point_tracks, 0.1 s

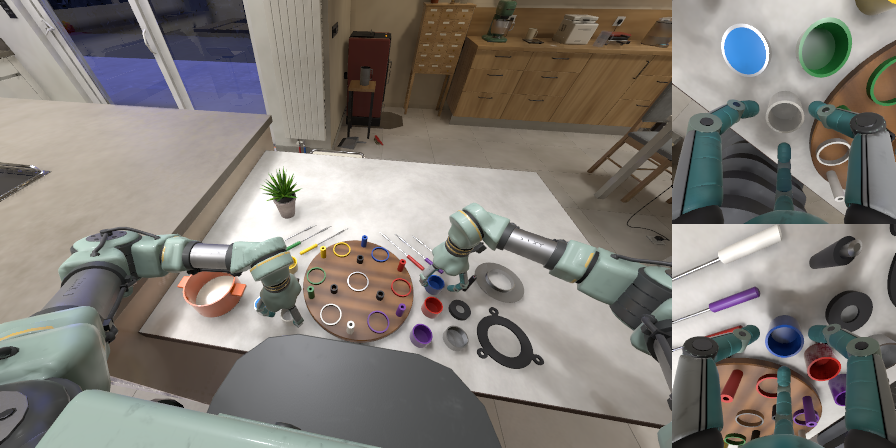R 300 162 688, 0 68 73, -21 72 -67, 63, tips 0 -40 146, 34 20 146, -34 20 147. L -130 229 624, 0 68 73, 31 -69 65, 64, tips 0 40 146, 35 -20 147, -34 -20 146. Base. Camera 667, 0 -68 -73
0: (451.6, 254.1, 0.600)
1: (435.7, 266.1, 0.715)
2: (438.0, 290.7, 0.660)
3: (0.000, -0.040, 0.146)
4: (0.034, 0.020, 0.146)
5: (-0.034, 0.020, 0.147)
10: (278.6, 286.9, 0.536)
11: (293.0, 294.6, 0.651)
12: (279.1, 323.9, 0.596)
13: (0.000, 0.040, 0.146)
14: (0.035, -0.020, 0.147)
15: (-0.034, -0.020, 0.146)
base: (0.000, 0.000, 0.000)

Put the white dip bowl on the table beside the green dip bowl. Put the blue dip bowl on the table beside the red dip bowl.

0: (458.7, 242.0, 0.564)
1: (440.7, 256.7, 0.679)
2: (443.7, 281.9, 0.624)
3: (0.000, -0.039, 0.146)
10: (275.4, 274.5, 0.503)
11: (291.2, 285.1, 0.617)
12: (276.2, 315.2, 0.563)
